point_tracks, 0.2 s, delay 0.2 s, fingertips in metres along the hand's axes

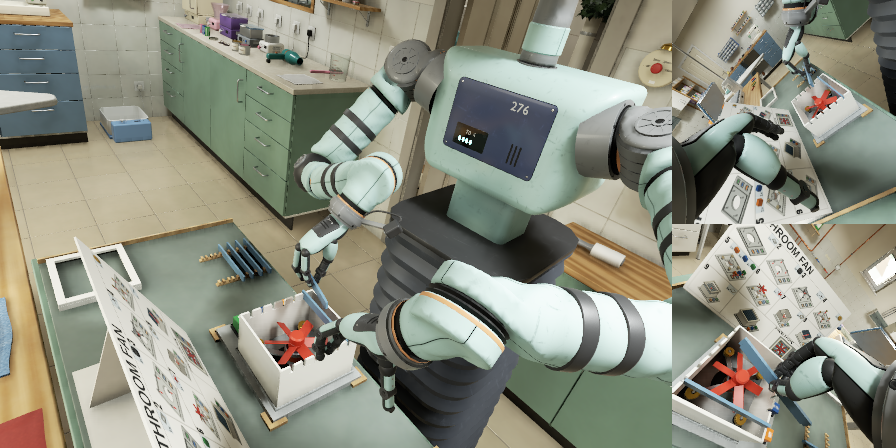R -41 94 755, -14 85 51, -88 13 -46, 0, tips 13 33 105, 18 45 105, 4 44 106. L 23 177 515, -14 85 51, 71 44 -55, 81, tips 13 10 103, 18 -89 104, 3 -90 105. Base. Camera 1512, 14 -85 -51
0: (319.9, 217.6, 0.694)
1: (316.6, 276.4, 0.759)
2: (306.1, 278.5, 0.750)
3 thumb: (0.013, 0.033, 0.105)
4 index: (0.018, 0.045, 0.105)
5 middle: (0.004, 0.044, 0.106)
10: (373.3, 295.6, 0.453)
11: (388.2, 402.4, 0.487)
12: (324.8, 348.2, 0.542)
13 thumb: (0.013, 0.010, 0.103)
14 index: (0.018, -0.089, 0.104)
15 middle: (0.003, -0.090, 0.105)
base: (0.000, 0.000, 0.000)

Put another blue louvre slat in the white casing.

0: (326.0, 248.3, 0.703)
1: (322.3, 303.9, 0.768)
2: (311.8, 306.1, 0.759)
3 thumb: (0.014, 0.045, 0.100)
4 index: (0.018, 0.038, 0.102)
5 middle: (0.004, 0.038, 0.104)
10: (373.4, 295.3, 0.453)
11: (388.3, 402.2, 0.487)
12: (324.9, 348.0, 0.542)
